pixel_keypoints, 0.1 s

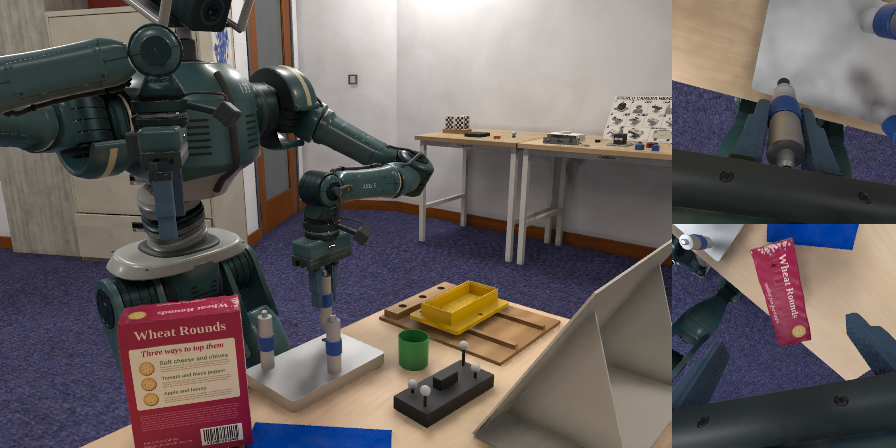R -214 -8 733, 3 97 26, 18 25 -95, 110. L -23 138 1050, 3 97 26, -68 21 -70, 27. Base. Camera 1249, -3 -97 -26

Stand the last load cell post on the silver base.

L484519501483613510491607492
